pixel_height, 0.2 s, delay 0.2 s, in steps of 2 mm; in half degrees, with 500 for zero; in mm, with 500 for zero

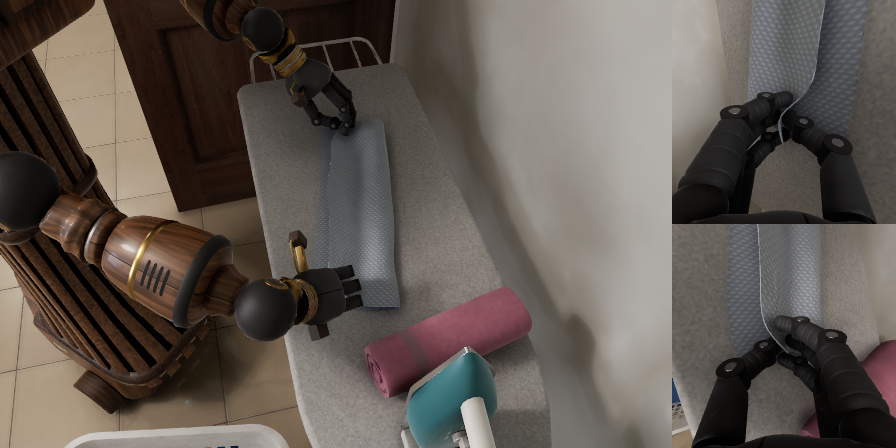R 15 801 453, 42 73 53, 86 -50 2, 0, tips 0 -8 146, 23 -1 145, 0 9 148, -23 -2 144. L 20 803 829, 63 73 -26, -75 66 0, 0, tips 0 7 145, 23 0 146, 0 -9 148, -23 2 145. Camera 1719, 0 81 59, 100 0 0

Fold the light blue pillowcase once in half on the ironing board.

R335290457502501509501t500511495i500498499m500490496r500500500 L338124455501499507500t500494497i500502499m500509497r500501499
